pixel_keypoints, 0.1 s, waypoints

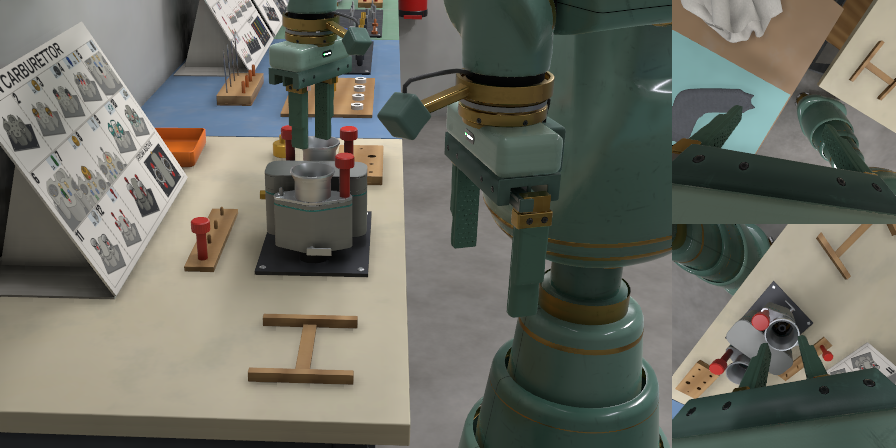R -31 -115 1123, 0 92 40, -58 32 -75, 38. L 122 31 690, 1 91 40, -22 -39 89, 110. Base. Camera 529, -1 -92 -40

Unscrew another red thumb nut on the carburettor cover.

R504230502525364492484373513 L664338500 B500500500
